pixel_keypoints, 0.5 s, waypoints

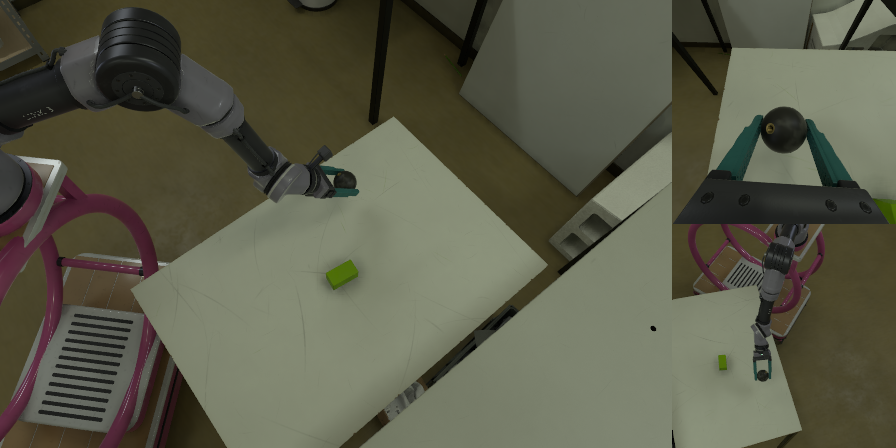R 28 -107 1177, 63 -4 78, 51 78 -37, 59. Camera 1828, 0 -43 -90

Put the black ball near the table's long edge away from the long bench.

R481415566500402561515429566
